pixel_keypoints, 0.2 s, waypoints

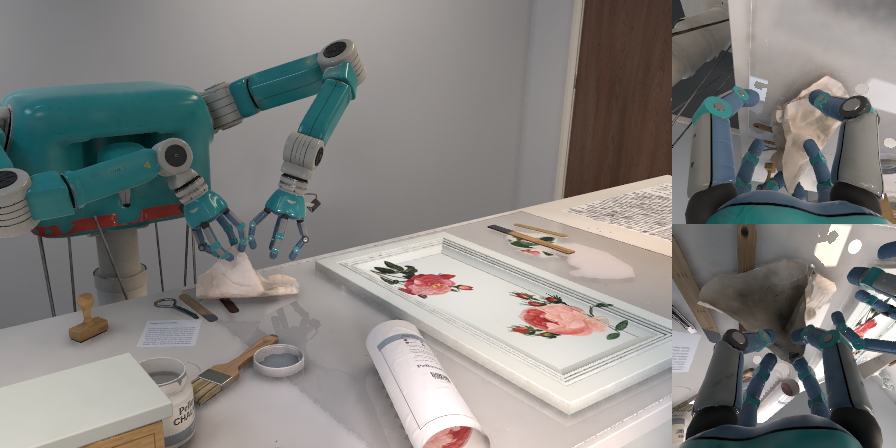R -204 53 1359, 49 83 26, 86 -43 -27, 26, tips 0 -20 123, 20 0 123, 0 19 123, -20 0 123. L -131 52 1463, -30 95 12, 95 28 15, 69, tips 0 41 123, 41 0 123, 0 -41 124, -41 0 123. Camera 566, 1 -95 -30

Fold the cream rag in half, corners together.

R364464500386549501408532500t500500499i500500500m500500500r500500500 L454455500456544500419528500t500500500i500500500m500500500r500500500
